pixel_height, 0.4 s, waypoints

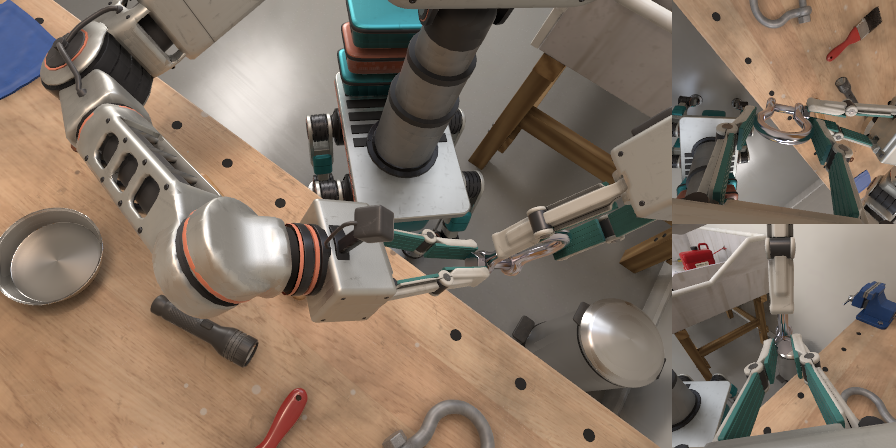R 187 452 158, 93 35 13, 20 -17 -96, 20. L 254 413 169, -34 94 -4, -93 -34 -13, 72. Camera 715, 10 91 40, 99 -11 0

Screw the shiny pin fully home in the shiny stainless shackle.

R462261264603538514480 L540241303500500500490
